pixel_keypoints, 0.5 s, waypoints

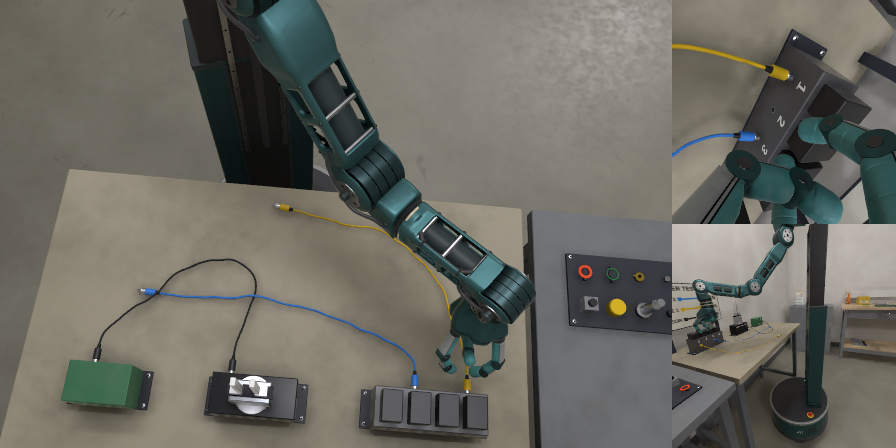R 218 237 1065, -11 79 61, -9 60 -79, 32, tips 0 29 106, 19 11 152, -19 11 153. Base. Camera 2020, 4 -36 -93

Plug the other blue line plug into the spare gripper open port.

R640629498622687496624717500t500501500i500500500m500500500 B418510365
